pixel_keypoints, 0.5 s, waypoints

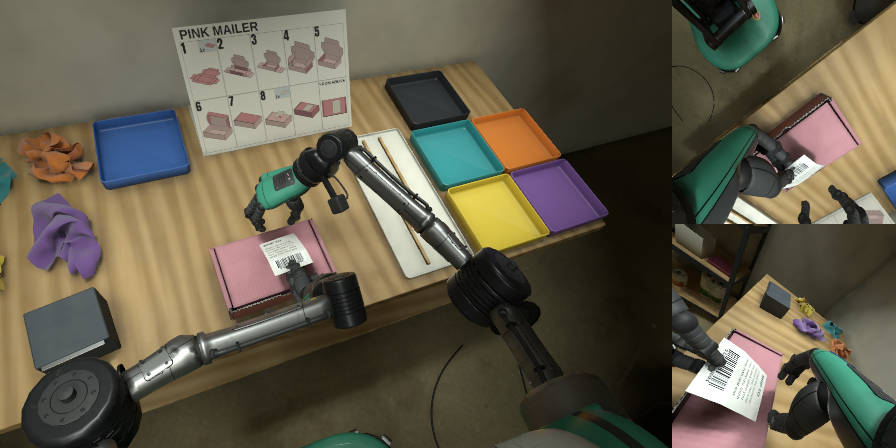R -119 -4 827, -13 52 84, -97 13 -23, 43, tips 15 18 124, 24 76 125, 6 76 125, -10 40 66, -21 39 60. L -80 83 775, -41 -56 72, -2 -78 -62, 0, tips 15 -41 124, 23 -51 125, 6 -51 125, -10 -43 56, -22 -42 51. Base. Camera 1654, 13 -52 -84

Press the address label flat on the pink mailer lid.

R440442500t500500500i500500500m500500500r500500500l500500500 L475621542452550535453564539t502482492i498509496m499509495r500500500l500500500
